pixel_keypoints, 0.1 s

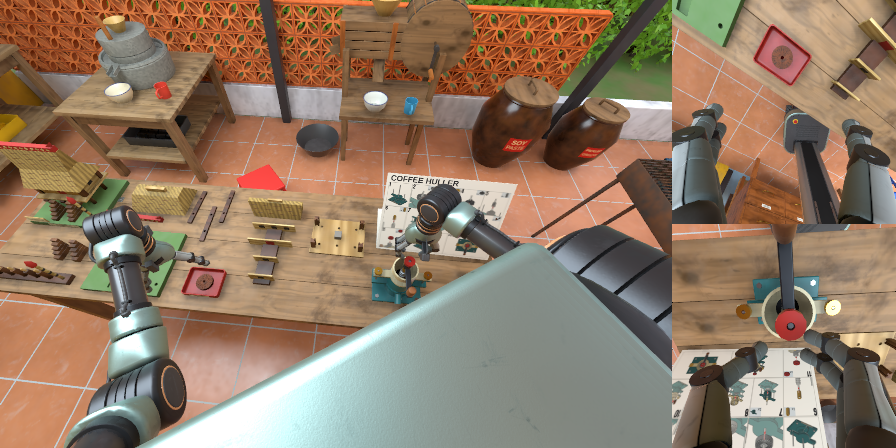R 224 84 773, 0 54 84, -100 -8 5, 37, tips 0 -27 145, 12 30 147, -12 25 146. L -429 133 709, 0 54 84, 90 -37 24, 126, tips 0 75 145, 12 -74 147, -12 -74 147. Base. Head -26 57. Camera 1680, 0 -54 -84

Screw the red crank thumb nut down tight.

R579511500576543500559541500t500500500i500494499m500500500 L315540503369555503313588503
